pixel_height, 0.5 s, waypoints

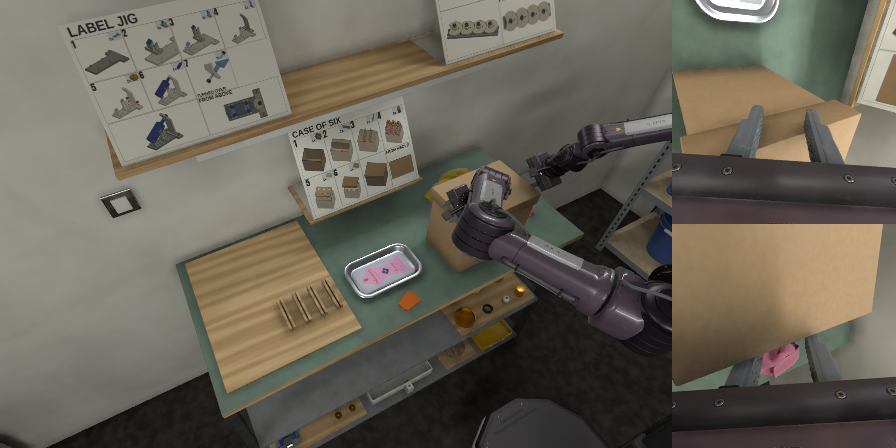R 581 971 1035, -28 84 47, -38 -55 75, 40. L 314 965 897, -20 84 51, -38 -55 75, 40. Base. Camera 1214, -3 75 67, 100 4 0

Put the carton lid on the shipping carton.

R527178252499499501525 L448212258500502499525 B500500500
